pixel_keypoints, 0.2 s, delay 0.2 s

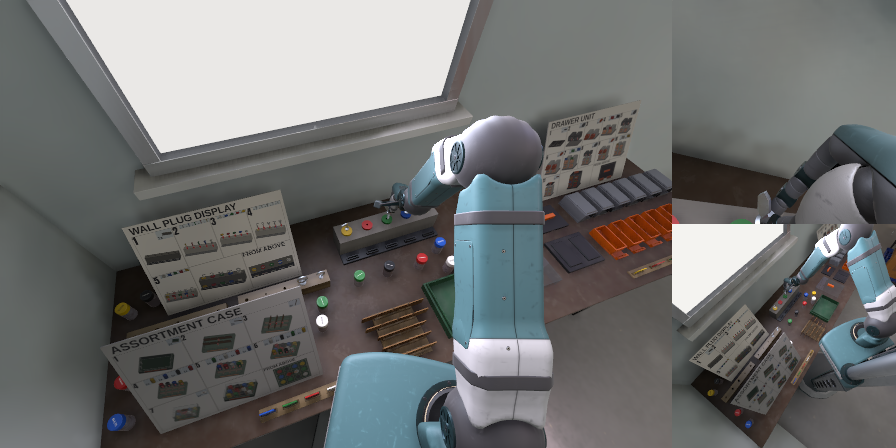R 177 -50 964, -13 51 85, 18 -83 53, 0, tips 15 38 124, 16 56 126, 7 45 65. Base. Camera 910, 0 -58 -82

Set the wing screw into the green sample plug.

R565446513552483512553475512t501508498i501491497m500500500 B500500500
